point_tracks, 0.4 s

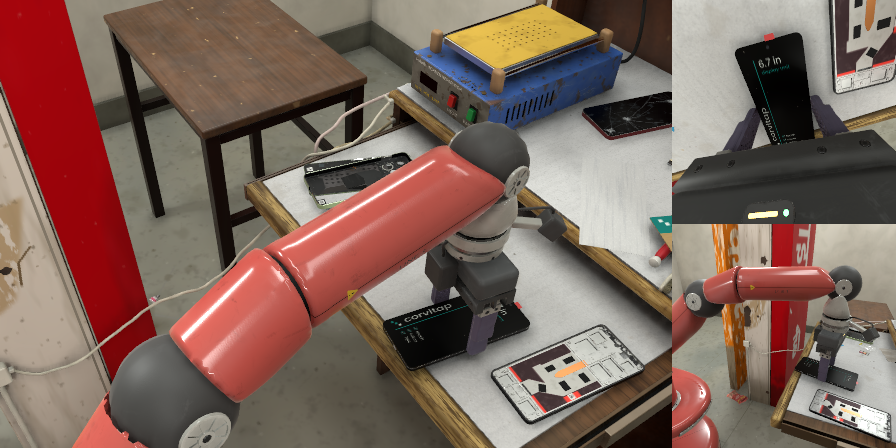R 141 108 809, -1 74 67, 39 62 -68, 72. Camera 649, 0 -74 -68
0: (471.5, 241.2, 0.728)
1: (437.8, 289.3, 0.840)
2: (478.4, 345.7, 0.777)

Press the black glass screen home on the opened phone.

0: (470.6, 241.8, 0.729)
1: (437.7, 290.5, 0.840)
2: (477.0, 345.3, 0.779)
